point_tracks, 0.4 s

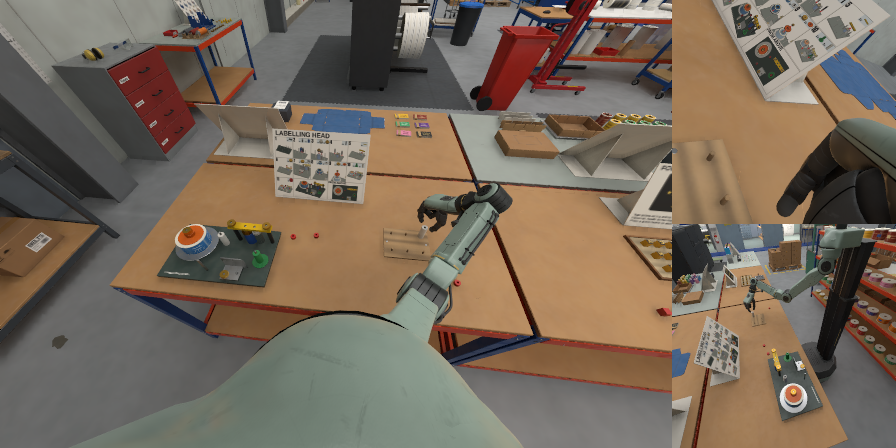R 348 -1 855, 0 61 79, -53 -67 52, 18, tips 19 30 149, 20 82 150, 8 52 90, -13 49 80. Base. Head 7 52. Camera 769, 0 -62 -79
0: (437.7, 200.9, 0.760)
1: (429.9, 226.0, 0.845)
2: (422.6, 219.4, 0.865)
3: (0.019, 0.030, 0.149)
4: (0.020, 0.082, 0.150)
5: (0.008, 0.052, 0.090)
6: (-0.013, 0.049, 0.080)
base: (0.000, 0.000, 0.000)
head: (0.125, 0.907)

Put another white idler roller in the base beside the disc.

0: (436.5, 202.6, 0.768)
1: (429.0, 227.2, 0.853)
2: (421.7, 220.6, 0.873)
3: (0.019, 0.031, 0.149)
4: (0.020, 0.083, 0.150)
5: (0.008, 0.052, 0.089)
base: (0.000, 0.000, 0.001)
